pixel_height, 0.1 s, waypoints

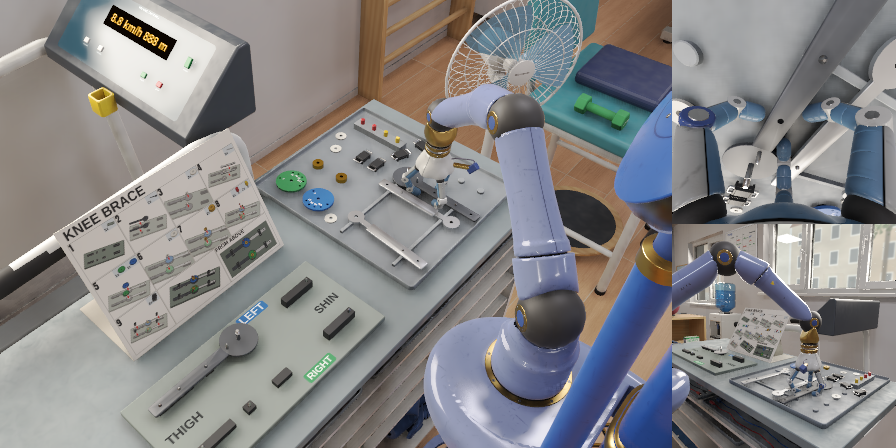R 246 1132 1191, -1 100 0, -70 0 -71, 46, tips 0 -31 133, 26 15 133, -27 16 133. Base. Camera 1138, 1 72 69, 100 -1 0

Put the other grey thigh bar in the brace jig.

R429196005500499499493t500503500i497498500m504498500 B500500500
